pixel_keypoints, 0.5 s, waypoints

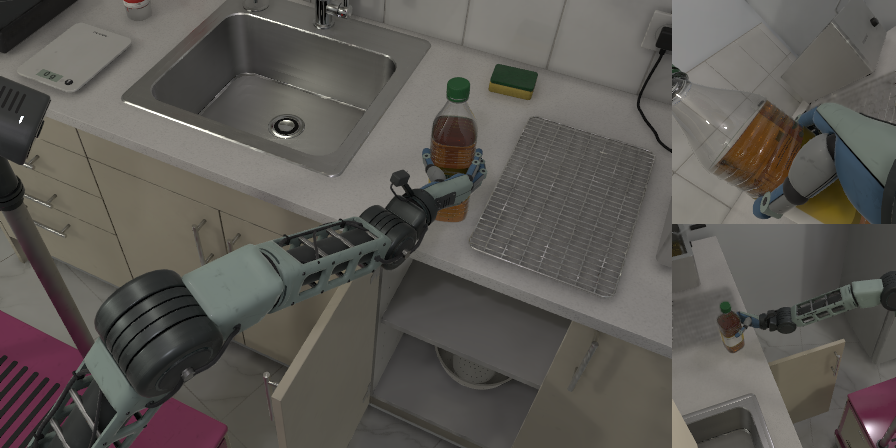R 202 -119 1187, 12 -76 64, 99 10 -7, 73, tips 10 -5 103, 17 81 106, 3 80 105, -11 80 102, -23 87 86. Camera 1885, 0 -65 -76

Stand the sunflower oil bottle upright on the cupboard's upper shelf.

R616460481594380481640386482t505536500i500486502m501489499r501491500l500500500
